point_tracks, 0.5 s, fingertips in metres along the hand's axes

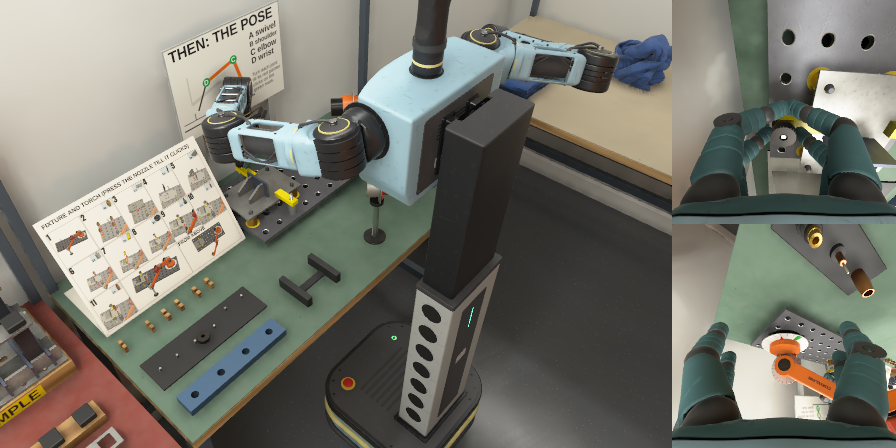R 317 -372 1715, -49 58 65, -12 70 -70, 112, tips 19 -66 131, 19 66 131, -19 66 131, -19 -66 131. L -254 -184 1649, -1 72 70, 77 45 -45, 0, tips 19 8 126, 19 -2 124, -19 -19 131, -19 19 131. Base. Camera 1987, -1 -71 -70
0: (469.5, 64.9, 1.636)
1: (443.0, 83.7, 1.761)
2: (443.5, 108.3, 1.669)
3 thumb: (0.019, -0.066, 0.131)
4 index: (0.019, 0.066, 0.131)
5 middle: (-0.019, 0.066, 0.131)
6 ring: (-0.019, -0.066, 0.131)
10: (240.6, 121.8, 1.565)
11: (247.3, 159.0, 1.644)
12: (242.3, 156.1, 1.653)
13 thumb: (0.019, 0.008, 0.126)
14 index: (0.019, -0.002, 0.124)
15 middle: (-0.019, -0.019, 0.131)
16 ring: (-0.019, 0.019, 0.131)
base: (0.000, 0.000, 0.000)

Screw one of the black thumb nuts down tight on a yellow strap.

0: (469.5, 64.9, 1.636)
1: (443.0, 83.7, 1.761)
2: (443.5, 108.4, 1.668)
10: (241.2, 128.6, 1.546)
11: (243.9, 165.7, 1.626)
12: (247.3, 161.5, 1.639)
13 thumb: (0.019, -0.002, 0.121)
14 index: (0.019, 0.013, 0.115)
15 middle: (-0.019, 0.016, 0.110)
16 ring: (-0.019, -0.017, 0.109)
